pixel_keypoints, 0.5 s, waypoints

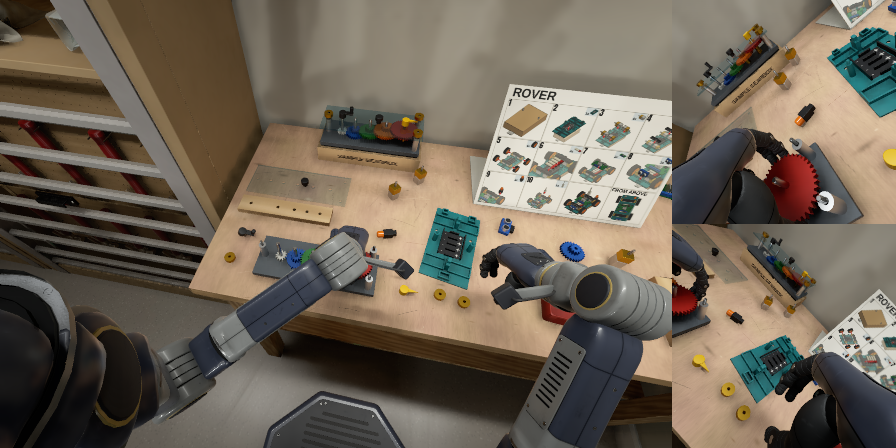R 291 112 581, 0 57 82, -5 -82 57, 36, tips 15 21 124, 24 72 126, 6 72 125, -10 40 66, -21 39 59. L 42 85 707, 0 57 82, -21 80 -56, 72, tips 15 -3 124, 24 -90 125, 6 -91 125, -10 -40 57, -22 -41 52. Base. Head 12 55. Camera 685, 0 -57 -82

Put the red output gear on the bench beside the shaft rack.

R688540500t500499500i500500500r500500500l500500500 L522509493515577500521533488t501477499i498511500m500511499r500499499l500499499 B500500500 E500500
